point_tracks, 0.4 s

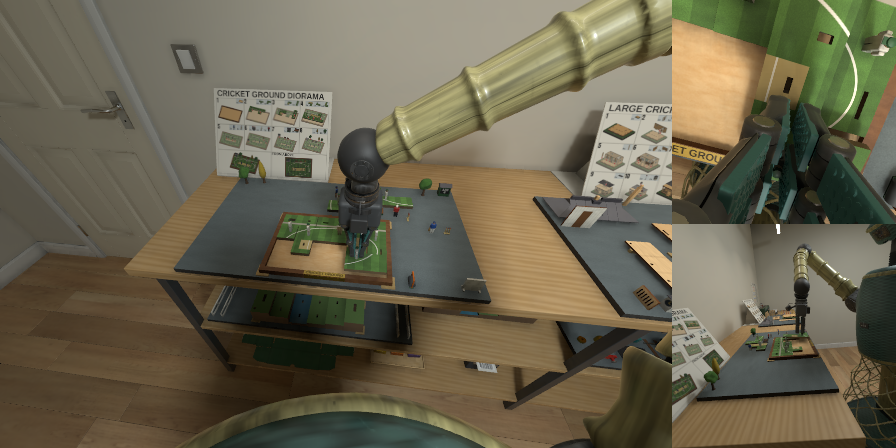R 49 47 586, 1 68 73, 99 8 -9, 6. Base. Head -7 42. Camera 511, 0 -74 -67
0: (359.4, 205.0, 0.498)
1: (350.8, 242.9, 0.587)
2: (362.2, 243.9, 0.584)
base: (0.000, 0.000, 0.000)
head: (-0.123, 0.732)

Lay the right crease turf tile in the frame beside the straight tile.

0: (359.4, 206.7, 0.502)
1: (352.2, 244.1, 0.591)
2: (360.9, 244.8, 0.589)
head: (-0.121, 0.733)
